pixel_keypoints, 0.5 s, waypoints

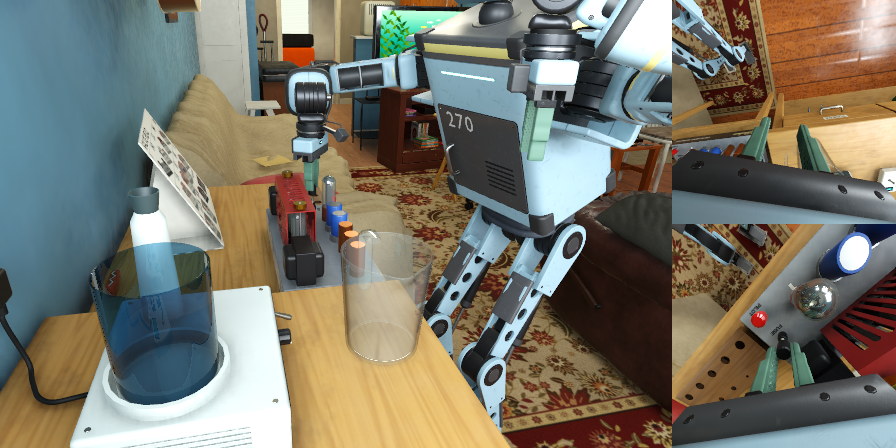R -60 -98 1137, -1 92 40, -32 38 -87, 19. L 281 -109 660, -1 92 40, -15 39 -91, 38. Base. Camera 496, 1 -92 -40

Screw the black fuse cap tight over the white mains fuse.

R474370504478439501473445507 L709253500
